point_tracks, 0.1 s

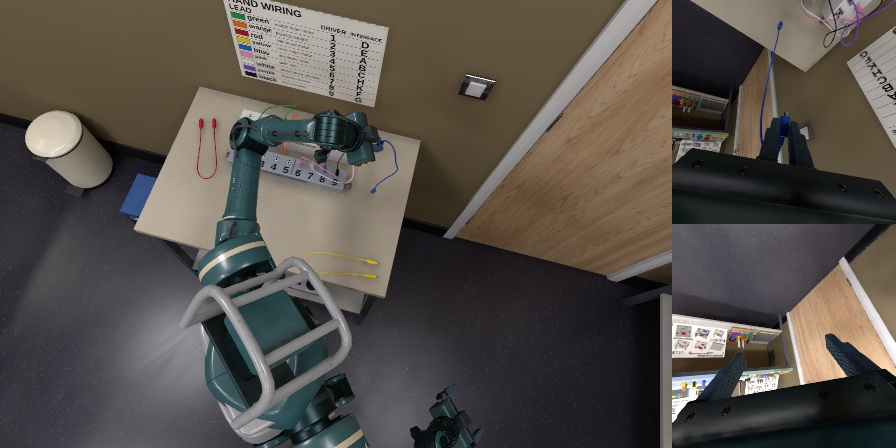R 341 488 1158, 60 -5 80, -47 -83 30, 110. L 98 -192 1059, 53 -3 85, -20 -98 9, 13. Base. Camera 1344, 3 -35 -93
0: (446.3, 427.5, 1.062)
1: (478.6, 432.4, 1.138)
2: (451.2, 385.0, 1.177)
10: (350.9, 136.5, 0.957)
11: (374.2, 136.8, 1.060)
12: (377.0, 149.7, 1.058)
base: (0.000, 0.000, 0.000)

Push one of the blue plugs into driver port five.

0: (446.3, 427.6, 1.063)
1: (478.6, 432.4, 1.138)
2: (451.2, 385.1, 1.178)
10: (333.8, 139.5, 0.953)
11: (359.7, 144.5, 1.056)
12: (362.2, 152.2, 1.052)
